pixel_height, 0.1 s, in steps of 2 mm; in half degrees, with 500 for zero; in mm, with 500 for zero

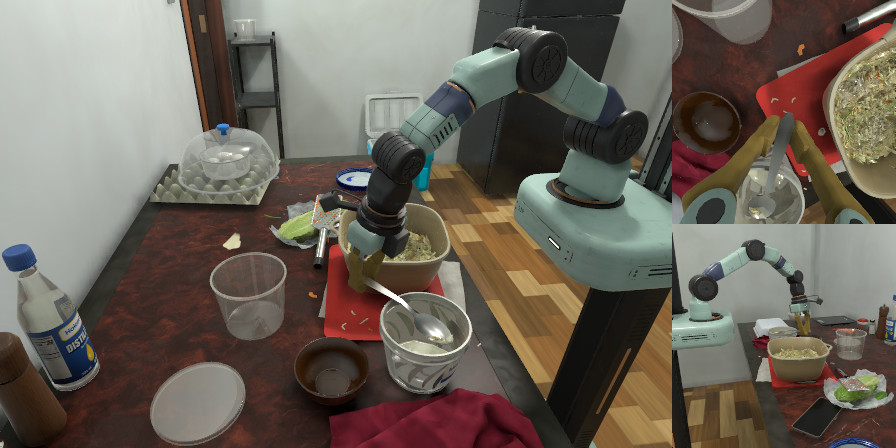R 39 418 527, -17 98 14, 68 1 74, 11. Camera 1281, -1 51 86, 100 1 0

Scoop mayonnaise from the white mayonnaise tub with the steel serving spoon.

R362277431496503495489
